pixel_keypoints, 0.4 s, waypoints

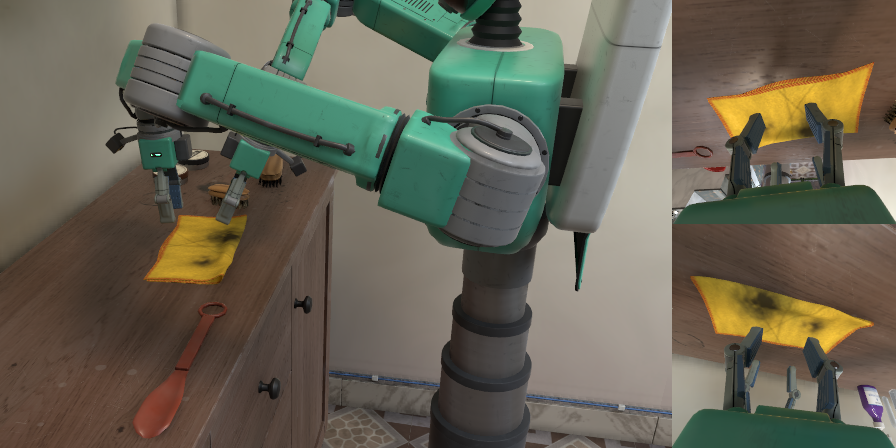R -184 -25 1233, -43 83 36, -1 40 -92, 52. L -279 -25 1234, 6 92 40, 1 -40 92, 52. Base. Camera 1390, 2 -92 -40

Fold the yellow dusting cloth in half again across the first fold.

R420431520396506519390532520 L329421520343507519334532520 B500500500
